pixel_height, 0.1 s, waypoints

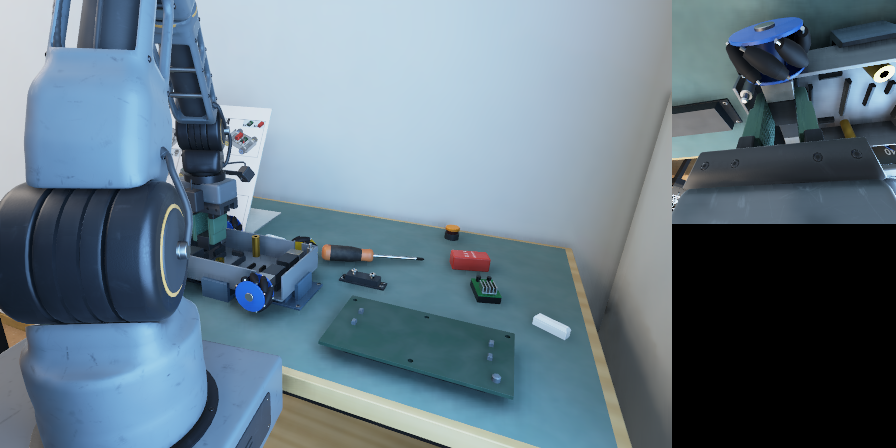R -223 298 716, 0 100 0, 93 0 -38, 26. Base. Camera 362, 1 35 94, 100 -3 0

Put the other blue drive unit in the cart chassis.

R209237055500499500474 B500500500
